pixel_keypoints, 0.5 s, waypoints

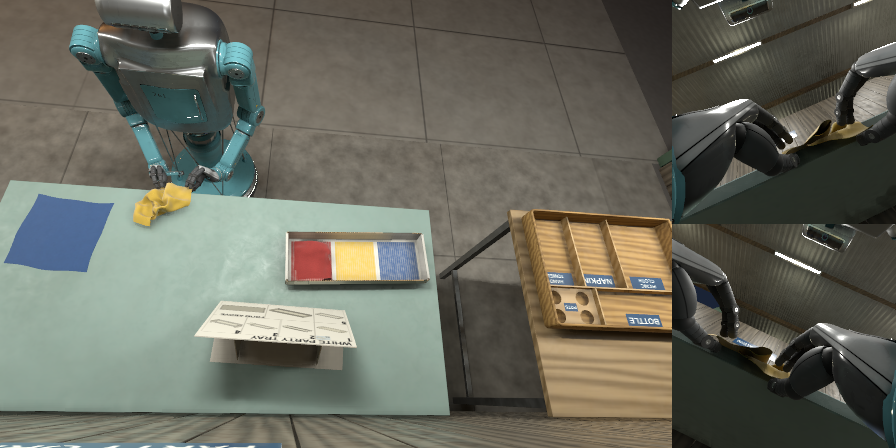R -665 -138 1411, 36 81 -46, 8 -52 -85, 22, tips 15 28 125, 21 65 126, 4 66 125. L -560 -140 1416, -39 75 -53, -17 51 84, 18, tips 15 -30 124, 21 -63 126, 4 -64 125. Base. Camera 2076, 13 -42 -90

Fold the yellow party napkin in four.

R322405500327443495325437506t500509500i500489500m500491500 L372412500355445496353440505t500493501i500511500m500508500 B501500500
